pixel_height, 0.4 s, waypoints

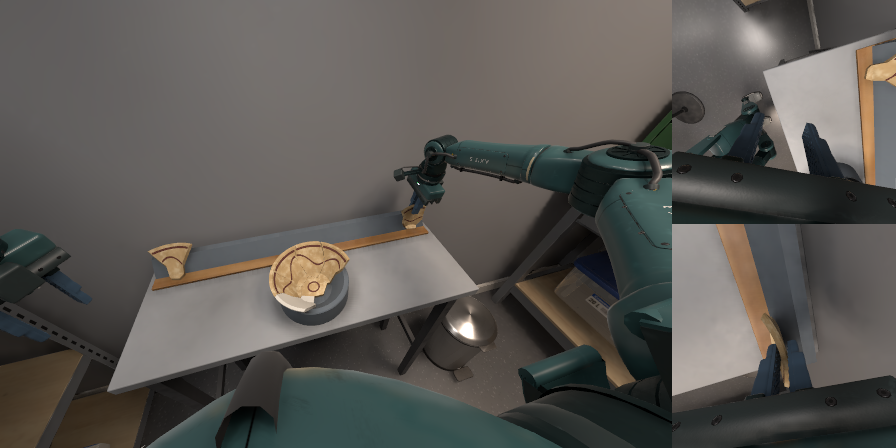R 246 435 558, -4 99 17, -26 -17 95, 11. L -406 318 156, 1 100 0, 25 -1 97, 47. Base. Head -15 42. Camera 530, 0 67 74, 100 0 0

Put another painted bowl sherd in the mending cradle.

R419201132500510506489 L058313212 B500500500 E500499
